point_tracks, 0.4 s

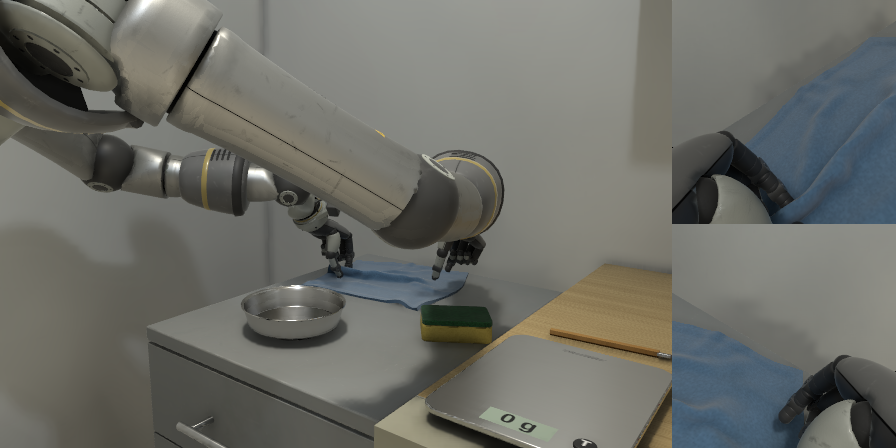R 184 79 1034, -29 88 38, 56 -17 81, 24, tips 13 14 105, 12 65 105, 5 36 62, -8 34 55, -18 33 50. L 12 89 1117, 15 98 11, -56 17 -81, 1, tips 13 -30 102, 14 -51 103, 5 -37 60, -8 -34 54, -18 -33 49. Camera 1046, 0 -98 -20
0: (467.6, 206.7, 0.988)
1: (436.5, 271.6, 1.016)
2: (447.2, 265.7, 1.052)
3: (0.013, 0.014, 0.105)
4: (0.012, 0.065, 0.105)
5: (0.005, 0.036, 0.062)
6: (-0.008, 0.034, 0.055)
7: (-0.018, 0.033, 0.050)
10: (332.2, 207.5, 1.103)
11: (338.4, 272.4, 1.108)
12: (344.7, 269.6, 1.125)
13: (0.013, -0.030, 0.102)
14: (0.014, -0.051, 0.103)
15: (0.005, -0.037, 0.060)
16: (-0.008, -0.034, 0.054)
17: (-0.018, -0.033, 0.049)

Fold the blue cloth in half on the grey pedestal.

0: (467.7, 207.2, 0.989)
1: (436.5, 272.1, 1.016)
2: (447.2, 266.2, 1.052)
3: (0.012, 0.014, 0.105)
7: (-0.018, 0.033, 0.049)
10: (334.8, 198.6, 1.106)
11: (335.5, 265.6, 1.096)
12: (352.2, 258.7, 1.143)
13: (0.013, -0.006, 0.104)
14: (0.012, -0.069, 0.105)
15: (0.005, -0.037, 0.062)
16: (-0.008, -0.034, 0.055)
17: (-0.018, -0.033, 0.050)
